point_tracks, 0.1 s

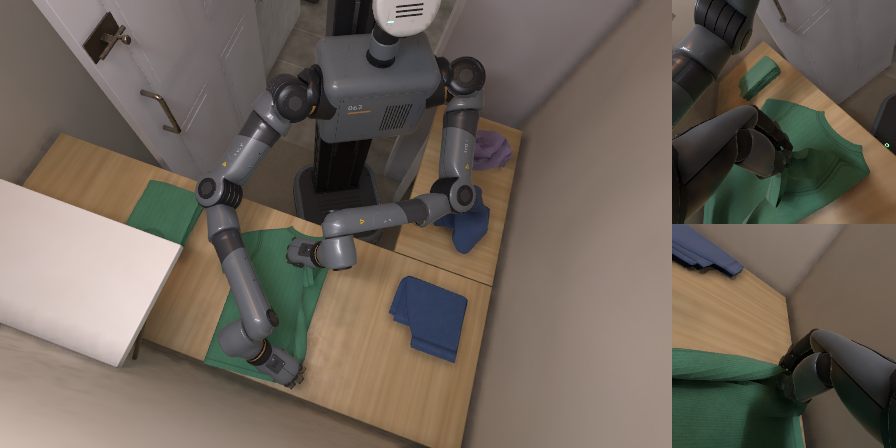R -118 380 967, 4 42 91, 80 53 -29, 0, tips 18 45 120, 25 61 124, 6 60 124, -13 55 121. L -82 89 1006, 1 36 93, 95 30 -13, 0, tips 17 -47 119, 25 -59 124, 6 -58 124, -13 -52 121. Base. Camera 1887, 8 -33 -94
0: (282.9, 361.6, 0.858)
1: (288.0, 362.4, 0.969)
2: (293.6, 367.3, 0.964)
3: (0.018, 0.045, 0.120)
4: (0.025, 0.061, 0.124)
5: (0.006, 0.060, 0.124)
6: (-0.013, 0.055, 0.121)
10: (301.2, 241.4, 0.894)
11: (309.0, 256.1, 1.004)
12: (302.3, 253.8, 1.007)
13: (0.017, -0.047, 0.119)
14: (0.025, -0.059, 0.124)
15: (0.006, -0.058, 0.124)
16: (-0.013, -0.052, 0.121)
base: (0.000, 0.000, 0.000)

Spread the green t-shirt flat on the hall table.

0: (277.7, 360.2, 0.856)
1: (285.7, 362.7, 0.966)
2: (291.5, 367.2, 0.959)
3: (0.021, 0.068, 0.108)
4: (0.023, 0.042, 0.117)
5: (0.006, 0.051, 0.120)
10: (295.1, 239.9, 0.902)
11: (305.6, 255.4, 1.011)
12: (298.9, 253.3, 1.015)
13: (0.021, -0.067, 0.109)
14: (0.023, -0.040, 0.116)
15: (0.006, -0.048, 0.120)
